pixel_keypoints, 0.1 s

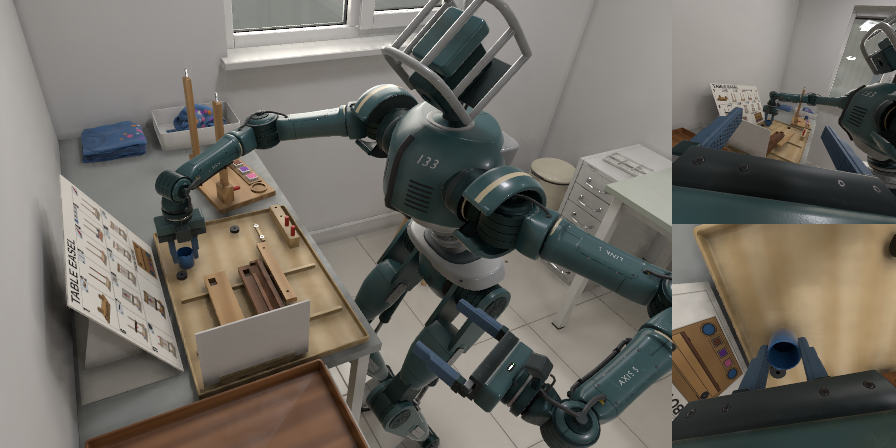R -380 79 1235, -6 79 61, 90 -22 37, 39. L 166 160 750, -72 -55 42, 68 -42 61, 110. Base. Camera 876, 6 -79 -61

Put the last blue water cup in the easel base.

R342480492339542494359535492 L674734500 B500500500
